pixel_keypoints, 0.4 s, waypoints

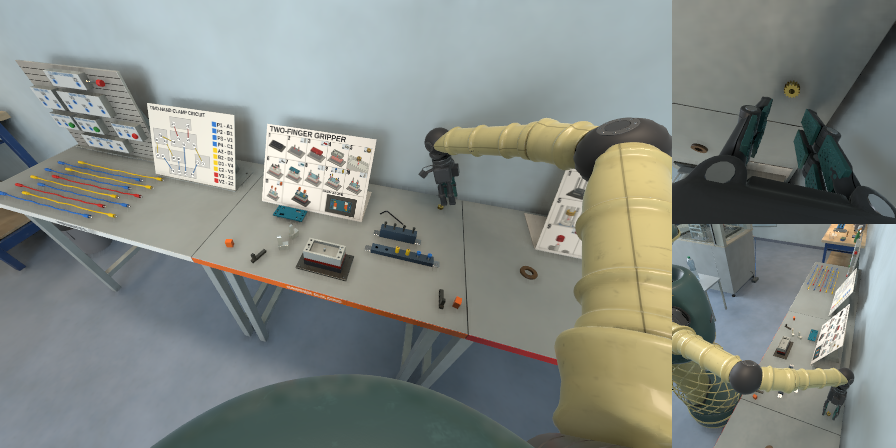R 432 -104 1004, 38 76 53, 41 -65 64, 41. Base. Head -6 45. Camera 705, 0 -70 -71

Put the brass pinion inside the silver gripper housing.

R602430528606474530608462522 B500500500
